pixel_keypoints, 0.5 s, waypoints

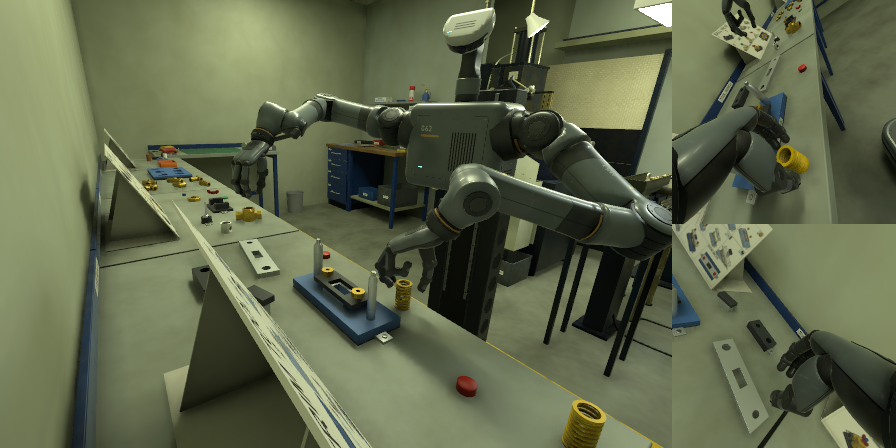R -227 -91 896, -3 95 30, -53 24 -81, 29, tips 17 24 123, 26 70 125, 6 70 125, -13 40 67. L 142 117 665, -1 95 30, 90 14 -42, 45, tips 17 -16 123, 26 -78 124, 6 -78 124, -13 -40 67. Base. Camera 1232, 2 -95 -31

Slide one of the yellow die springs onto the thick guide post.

R414382500422447496411451504t500500500i500500500m500500500r500500500 L573511507581598512555588503t500489499i500506500m500505500r500500498 B500500500
